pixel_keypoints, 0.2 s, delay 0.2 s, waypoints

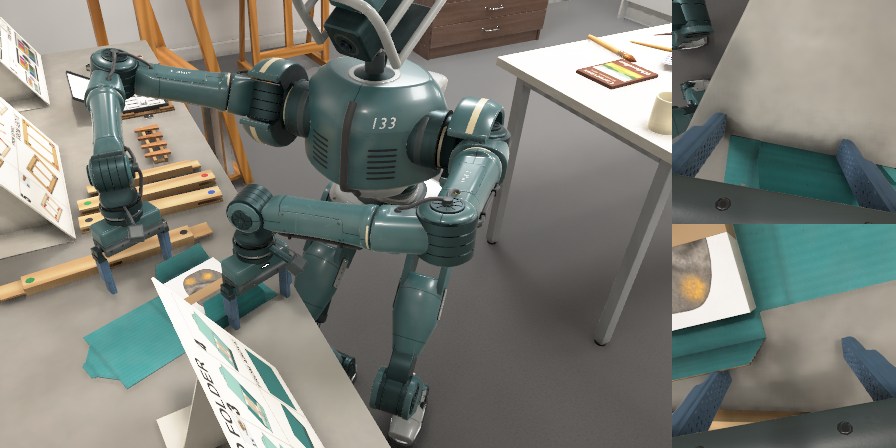R -358 87 1095, 4 83 56, -71 42 -56, 104. L -133 143 1056, -1 80 60, -71 41 -57, 104. Base. Camera 761, 0 -80 -60

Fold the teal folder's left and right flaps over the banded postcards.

R292501507337558506278605506 L419540501396645501450594501 B501500500
